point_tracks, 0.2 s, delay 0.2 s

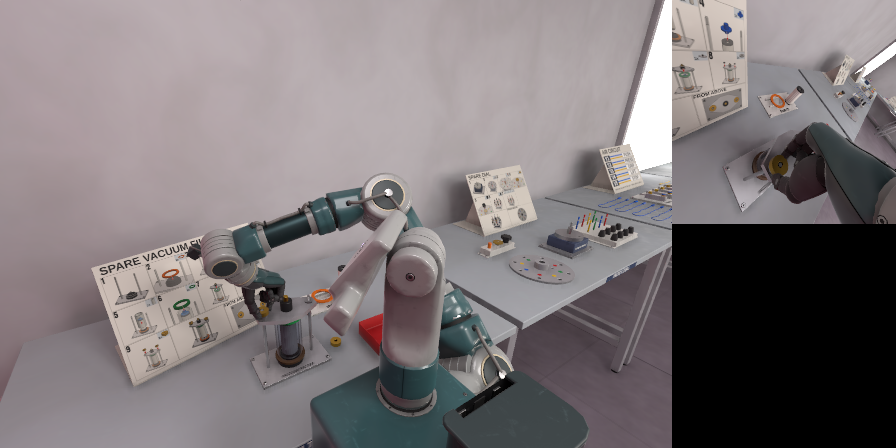R -170 201 793, 1 93 36, 49 -32 81, 9, tips 15 31 124, 15 67 125, 7 44 67, -9 40 60, -21 39 54. Base. Camera 657, -2 -93 -37
0: (256.8, 263.6, 0.750)
1: (257.4, 313.0, 0.781)
2: (265.8, 306.3, 0.805)
3: (0.015, 0.031, 0.124)
4: (0.015, 0.067, 0.125)
5: (0.007, 0.044, 0.067)
6: (-0.009, 0.040, 0.060)
7: (-0.021, 0.039, 0.054)
base: (0.000, 0.000, 0.000)

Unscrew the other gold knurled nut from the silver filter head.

0: (256.4, 263.3, 0.750)
1: (258.6, 311.7, 0.785)
2: (264.2, 307.1, 0.801)
3: (0.024, 0.082, 0.092)
4: (0.027, 0.016, 0.092)
5: (0.007, 0.045, 0.064)
6: (-0.009, 0.041, 0.057)
7: (-0.021, 0.040, 0.052)
